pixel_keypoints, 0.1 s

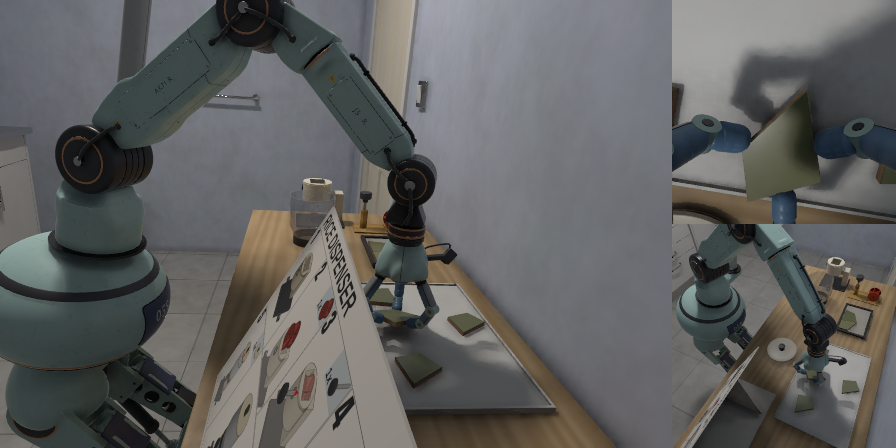R 104 168 756, -7 95 31, -20 30 -93, 47, tips 0 -33 137, 26 15 132, -26 15 133. Base. Camera 419, 7 -95 -32

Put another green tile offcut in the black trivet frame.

R566543500559626491558649509t500503499i496498499m503497499 B500500500
